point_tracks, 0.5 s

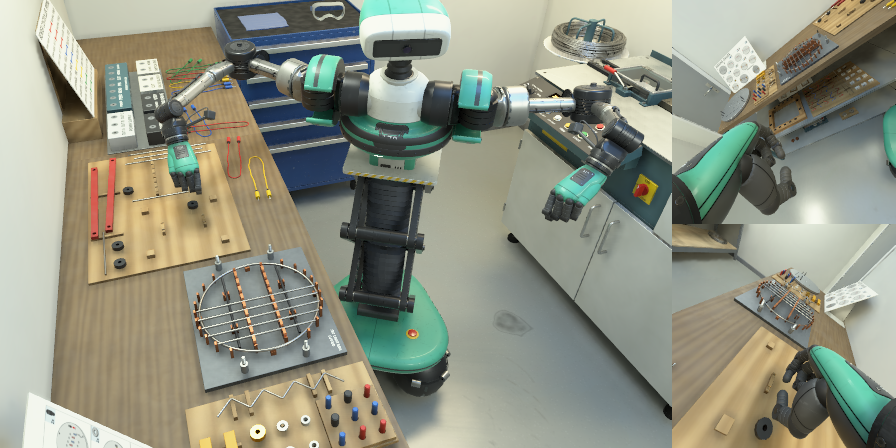R -377 -90 1504, 8 79 61, 34 55 -76, 4, tips 18 33 106, 18 61 108, 6 43 74, -10 40 66, -22 39 59. L 505 -11 1257, -2 78 62, 86 -30 41, 5, tips 18 -32 106, 18 -61 108, 6 -44 74, -10 -41 66, -22 -39 59. Base. Camera 965, 1 -78 -63
0: (185.8, 151.7, 1.432)
1: (196.0, 187.8, 1.514)
2: (197.3, 192.2, 1.495)
3: (0.018, 0.033, 0.106)
4: (0.018, 0.061, 0.108)
5: (0.006, 0.043, 0.074)
6: (-0.010, 0.040, 0.066)
7: (-0.022, 0.039, 0.059)
10: (572.1, 173.9, 1.182)
11: (560.8, 216.5, 1.262)
12: (553.1, 219.7, 1.252)
13: (0.018, -0.032, 0.106)
14: (0.018, -0.061, 0.108)
15: (0.006, -0.044, 0.074)
16: (-0.010, -0.041, 0.066)
17: (-0.022, -0.039, 0.059)
base: (0.000, 0.000, 0.000)

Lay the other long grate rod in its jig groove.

0: (172.9, 131.4, 1.515)
1: (181.3, 166.4, 1.597)
2: (182.5, 170.6, 1.579)
5: (0.006, 0.044, 0.073)
7: (-0.021, 0.039, 0.059)
10: (572.0, 173.8, 1.182)
11: (560.9, 216.4, 1.262)
12: (553.0, 219.7, 1.251)
15: (0.006, -0.043, 0.074)
16: (-0.010, -0.040, 0.065)
17: (-0.021, -0.040, 0.058)
